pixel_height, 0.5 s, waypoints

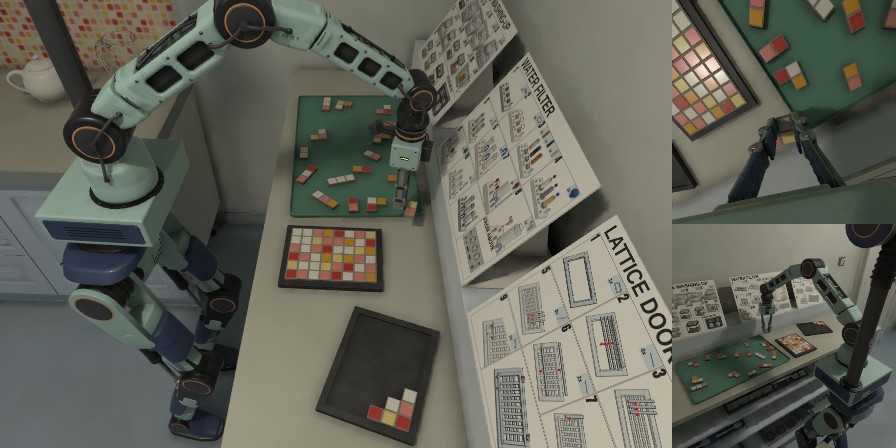R 160 751 800, 0 100 0, 29 0 96, 24. Base. Camera 835, 1 73 69, 100 -1 0

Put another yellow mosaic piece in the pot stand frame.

R400254086500430500494 B500500500
